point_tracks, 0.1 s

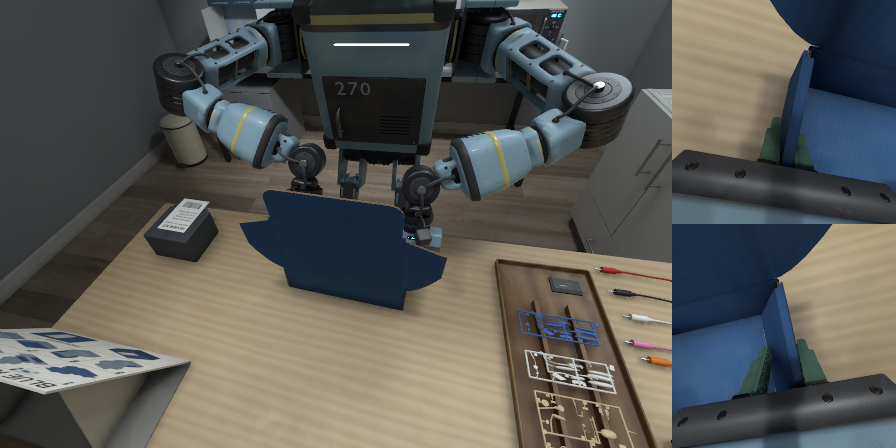R -74 66 739, -7 95 32, -96 -16 24, 33. L 150 120 697, -6 94 34, -96 -15 24, 9. Base. Camera 602, -7 -71 -70
0: (304.9, 201.1, 0.701)
1: (313.6, 254.1, 0.733)
2: (291.7, 250.0, 0.745)
10: (412.7, 226.7, 0.657)
11: (398.0, 277.8, 0.700)
12: (411.8, 280.3, 0.693)
base: (0.000, 0.000, 0.000)

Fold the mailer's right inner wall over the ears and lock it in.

0: (306.1, 206.7, 0.704)
1: (313.0, 259.1, 0.738)
2: (292.0, 254.5, 0.749)
10: (412.0, 230.7, 0.666)
11: (397.4, 281.4, 0.707)
12: (410.4, 284.0, 0.700)
